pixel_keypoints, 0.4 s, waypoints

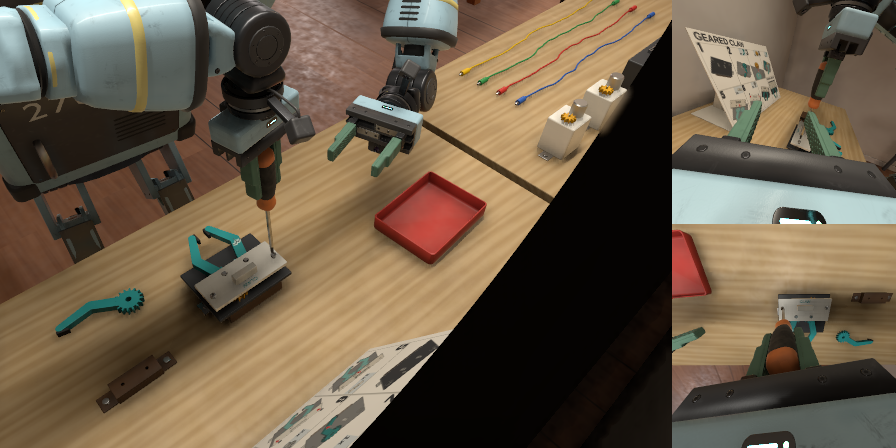R -97 -57 692, -2 68 73, -57 60 -57, 29. L 28 -94 754, -48 64 -60, -88 -36 32, 60. Base. Camera 688, 2 -68 -74

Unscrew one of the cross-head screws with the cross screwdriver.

R418323500434432486420439516 L552338500494389501543415501
